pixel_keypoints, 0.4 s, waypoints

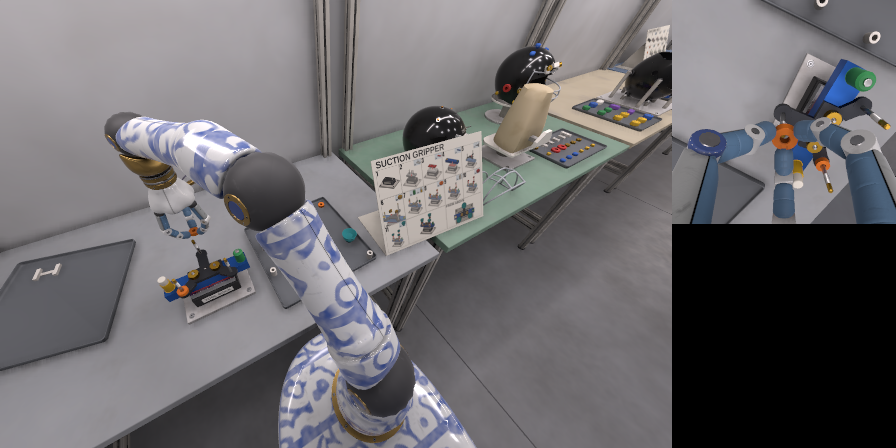R -359 13 625, 0 68 73, 42 67 -62, 19, tips 0 -17 145, 16 9 145, -15 8 145. Base. Head -30 47. Camera 656, 0 -68 -73

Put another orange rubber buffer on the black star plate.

R329461501353510493354520507t500507497i491495496m508495496
